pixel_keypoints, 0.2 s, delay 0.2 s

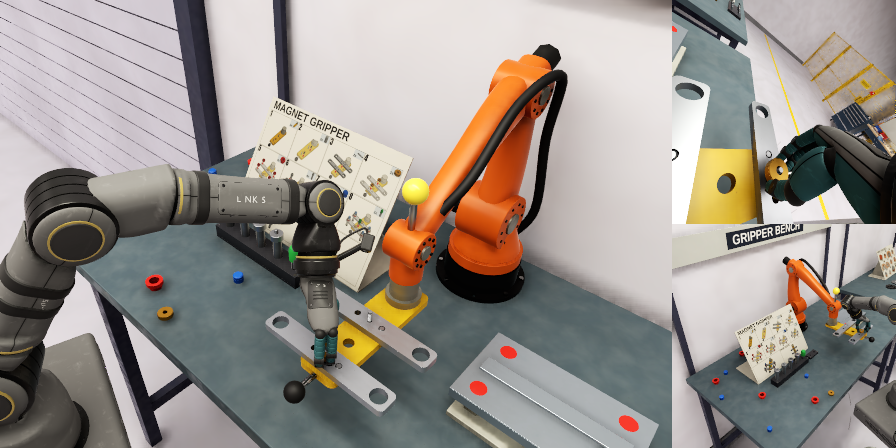R -14 185 783, -1 80 60, 3 60 -80, 20, tips 12 23 104, 17 57 105, 3 55 105. Base. Camera 782, 1 -80 -60

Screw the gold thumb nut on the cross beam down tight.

R490597500489668502489704498t501498500i500501500m500502500 B500500500
